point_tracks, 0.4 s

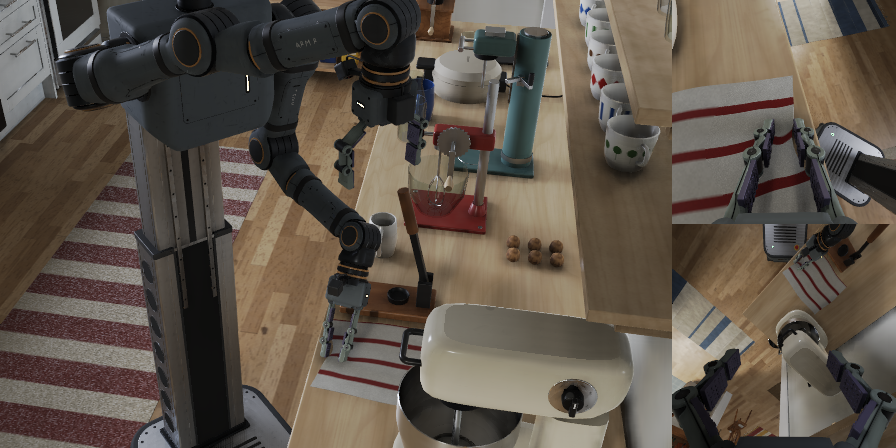R 63 -71 1185, -2 82 57, 82 -32 48, 106. L -2 251 1659, -22 98 1, -93 -21 31, 25. Camera 2078, 1 -82 -57
0: (383.3, 96.4, 1.116)
1: (343.0, 186.0, 1.155)
2: (413.4, 160.4, 1.215)
10: (347.4, 290.2, 1.658)
11: (323.7, 346.0, 1.666)
12: (344.7, 351.9, 1.652)

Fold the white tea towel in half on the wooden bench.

0: (383.4, 96.2, 1.116)
1: (343.2, 185.8, 1.155)
2: (413.6, 160.2, 1.215)
10: (349.9, 291.6, 1.657)
11: (327.8, 347.8, 1.665)
12: (345.6, 352.8, 1.653)
